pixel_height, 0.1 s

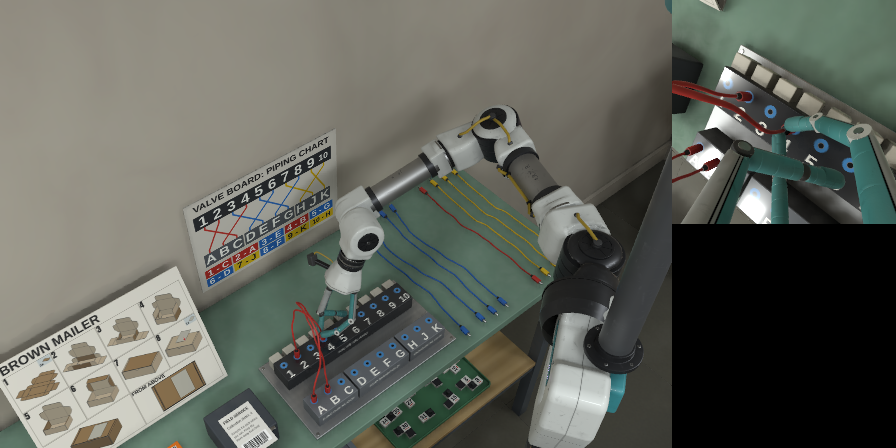R -58 1480 1010, -32 92 -23, 74 39 54, 34, tips 0 53 155, 9 2 199, -7 -2 197. Base. Camera 1565, -1 74 67, 100 2 0

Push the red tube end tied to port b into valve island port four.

R322332075500500499508t500500500i496499500m496523505 B500500500
